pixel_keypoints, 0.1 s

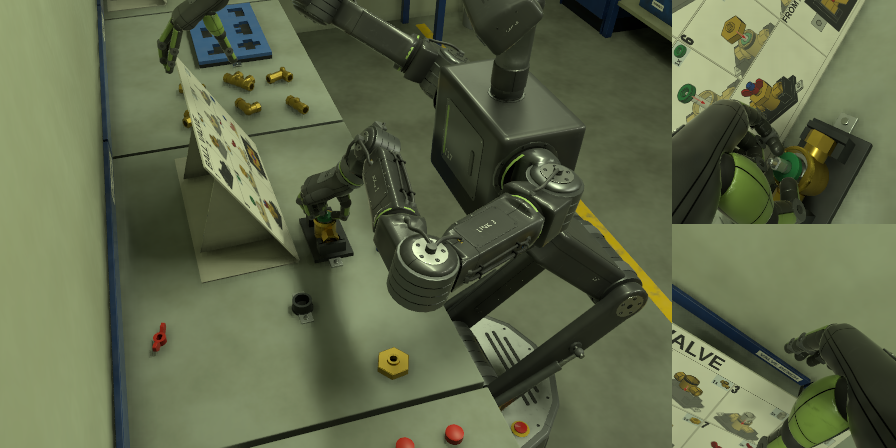R -251 -301 1251, 1 75 66, -96 19 -20, 96, tips 15 -12 123, 21 106 124, 4 106 125, -13 107 122, -28 104 102. L -24 -11 1337, 1 75 66, 97 16 -19, 13, tips 17 -27 107, 18 -66 108, 6 -45 64, -10 -42 58, -22 -41 53. Base. Camera 928, -1 -75 -66

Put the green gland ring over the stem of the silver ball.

R355163500t500500500 L486418500496492500478488500t499505501i500496500m500500500r500500500l500500500 B500500500
